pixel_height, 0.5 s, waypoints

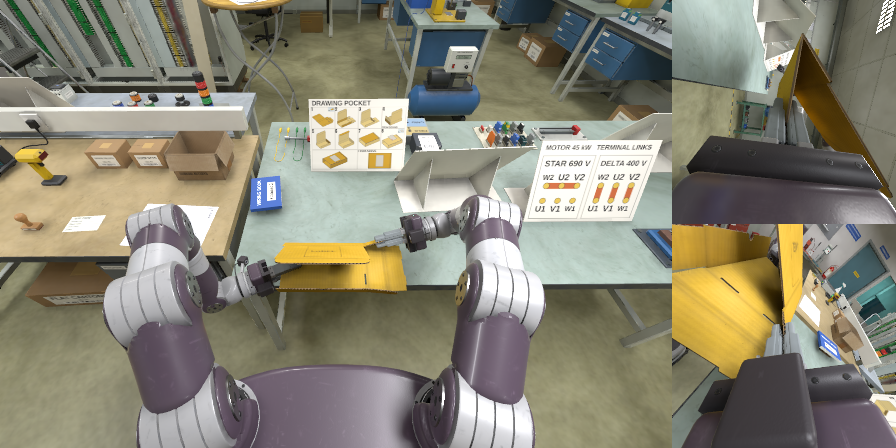R 124 640 471, -97 20 -16, -25 -77 59, 7. L -110 666 408, 91 1 42, 1 -100 -1, 7. Base. Head 0 50. Camera 828, 0 77 64, 100 0 0

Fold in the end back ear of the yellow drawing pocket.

R378235191397523511493 L295264162499501499494 B500500500 E500500
